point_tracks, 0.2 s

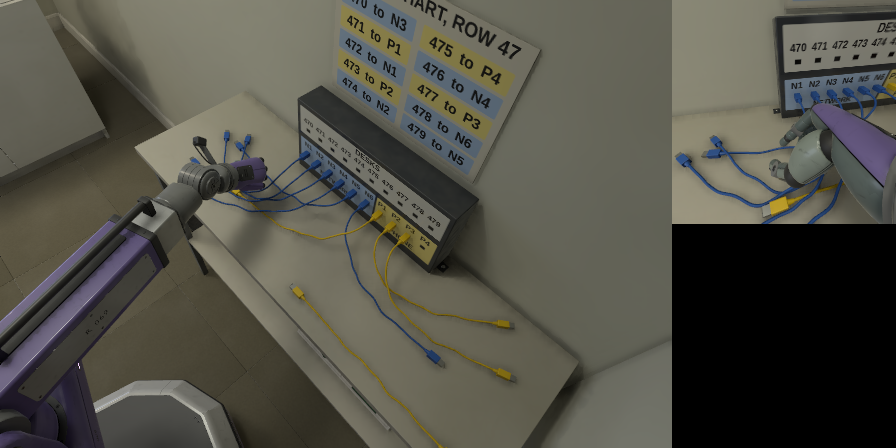R -223 -142 1054, -23 -8 97, 95 -22 20, 8, tips 15 28 122, 15 67 123, 6 36 87, -9 31 78, -18 32 70. Base. Camera 873, 5 -56 -82
0: (249.7, 165.2, 0.938)
1: (243.2, 169.1, 1.051)
2: (254.1, 167.0, 1.057)
3: (0.015, 0.028, 0.122)
4: (0.015, 0.067, 0.123)
5: (0.006, 0.036, 0.087)
6: (-0.009, 0.031, 0.078)
7: (-0.018, 0.032, 0.070)
base: (0.000, 0.000, 0.000)

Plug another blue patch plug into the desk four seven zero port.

0: (238.4, 150.4, 0.974)
1: (227.8, 157.5, 1.082)
2: (238.1, 154.1, 1.091)
6: (-0.008, 0.031, 0.077)
7: (-0.018, 0.033, 0.070)
